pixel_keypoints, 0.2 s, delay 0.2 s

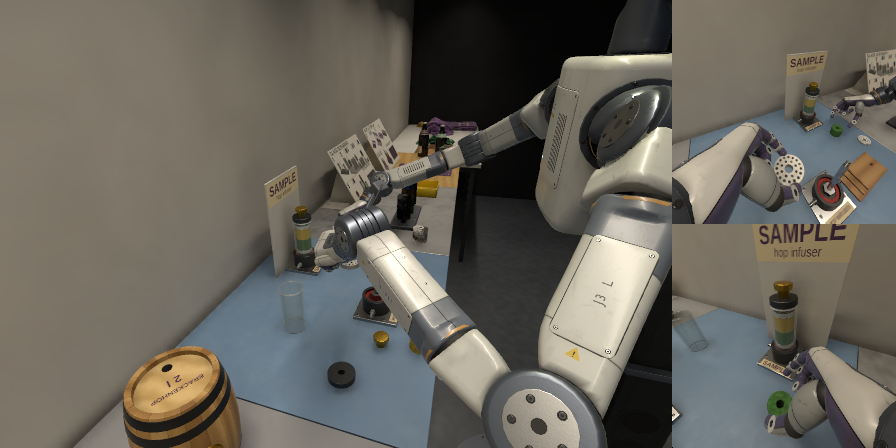R 40 49 1144, -5 98 -21, -99 -3 13, 41, tips 15 8 125, 15 85 125, 6 44 74, -10 40 66, -22 39 59. L 27 77 758, 35 50 79, 85 19 -50, 28, tips 17 -17 124, 15 -75 125, 6 -45 62, -10 -43 56, -22 -42 51. Base. Camera 608, -4 -91 -42

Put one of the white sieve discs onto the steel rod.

R513468500t500500500i500500500m500500500r500500500l500500500 L505496556532539548520533540t501490499i501510499m500500500r500500500l500500500 B500500500
